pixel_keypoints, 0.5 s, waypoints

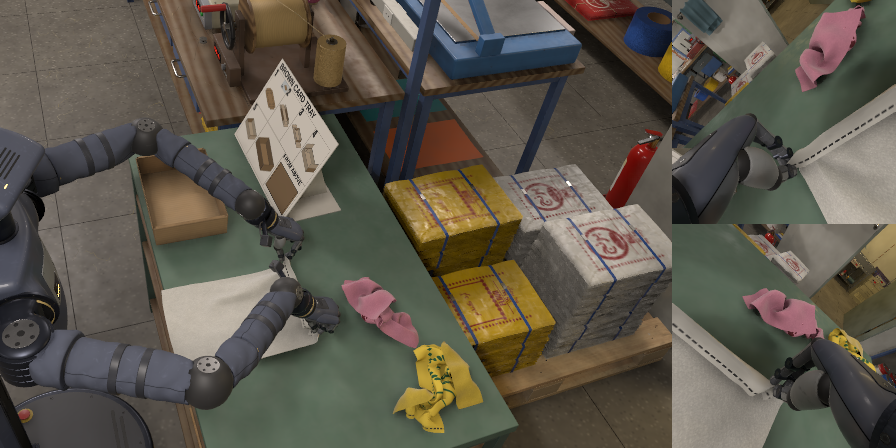R -44 253 1682, -12 69 71, 90 -23 38, 0, tips 15 39 125, 26 50 126, 5 50 124, -10 43 56, -22 42 51. L -130 85 1831, -12 69 71, -95 12 -29, 0, tips 16 -34 126, 24 -47 125, 8 -48 126, -10 -43 56, -22 -42 51. Base. Camera 2270, 11 -69 -72

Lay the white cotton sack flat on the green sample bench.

R510608525501654524509650524t503525489i494488495m500491495r500499500l500500500 L477503523469549522476547522t502472489i496510496m497510494r500500500l501501501
